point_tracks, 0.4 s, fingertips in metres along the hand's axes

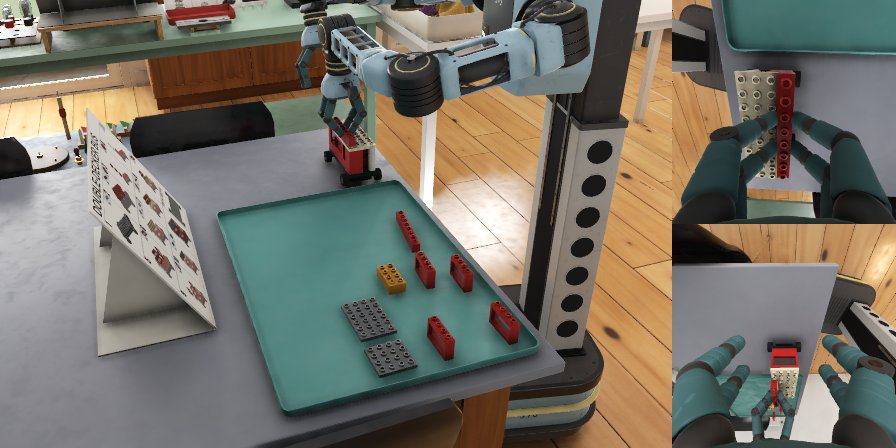R -30 -363 1726, 14 97 21, 95 -19 25, 80, tips 19 -48 131, 19 48 131, -19 48 131, -19 -48 131. L 17 -219 1559, 7 84 54, -94 23 -24, 9, tips 19 13 130, 19 -12 131, -19 -12 130, -19 12 130. Base. Camera 1510, -3 -85 -52
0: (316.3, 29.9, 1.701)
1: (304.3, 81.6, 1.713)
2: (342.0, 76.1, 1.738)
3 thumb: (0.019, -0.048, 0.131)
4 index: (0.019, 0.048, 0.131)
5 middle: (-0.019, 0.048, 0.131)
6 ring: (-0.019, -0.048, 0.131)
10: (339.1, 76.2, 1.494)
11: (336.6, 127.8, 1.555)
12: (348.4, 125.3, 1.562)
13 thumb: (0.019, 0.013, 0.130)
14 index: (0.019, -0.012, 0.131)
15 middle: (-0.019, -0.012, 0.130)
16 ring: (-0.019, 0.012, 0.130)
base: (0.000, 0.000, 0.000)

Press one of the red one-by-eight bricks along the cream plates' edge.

0: (316.3, 29.9, 1.700)
1: (304.2, 81.6, 1.713)
2: (342.0, 76.1, 1.738)
3 thumb: (0.019, -0.049, 0.131)
6 ring: (-0.019, -0.047, 0.131)
10: (339.1, 77.4, 1.497)
11: (338.3, 128.5, 1.559)
12: (346.6, 126.8, 1.564)
13 thumb: (0.019, -0.007, 0.120)
14 index: (0.018, 0.023, 0.107)
15 middle: (-0.020, 0.021, 0.108)
16 ring: (-0.020, -0.021, 0.109)
